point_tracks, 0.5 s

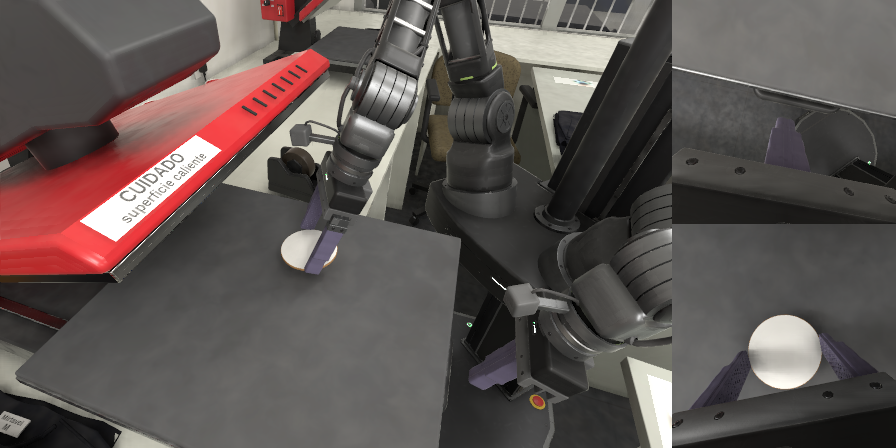R -41 32 603, -38 72 57, -13 -66 74, 91. L 199 209 499, -35 63 70, 32 -62 72, 0. Camera 599, 3 -75 -66
0: (338.8, 185.3, 0.534)
1: (313.3, 267.3, 0.562)
2: (307.9, 220.3, 0.644)
10: (546.4, 340.5, 0.415)
11: (480.8, 369.3, 0.506)
12: (480.2, 382.7, 0.492)

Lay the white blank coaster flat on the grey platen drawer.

0: (308.0, 231.4, 0.501)
1: (275.2, 309.6, 0.536)
2: (286.5, 257.6, 0.615)
10: (546.4, 341.0, 0.415)
11: (480.8, 369.3, 0.506)
12: (480.2, 383.5, 0.491)
